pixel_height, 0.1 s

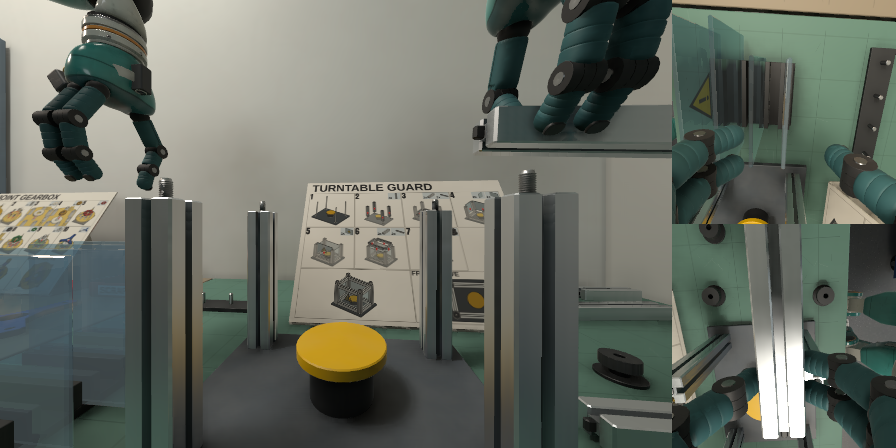R 145 -71 155, 1 100 -1, -10 -1 -99, 24, tips 0 -22 145, 12 18 147, -12 18 146. L -279 -64 286, 0 100 0, 9 0 100, 56, tips 0 37 145, 12 -35 146, -12 -36 147. Base. Head 6 0. Camera 171, 0 0 100, 100 0 0

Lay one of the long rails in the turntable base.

R484117242500499499485t500526488i500479491m500480492 L116172236500500500501t500500500i500500500m500501500 B500500500
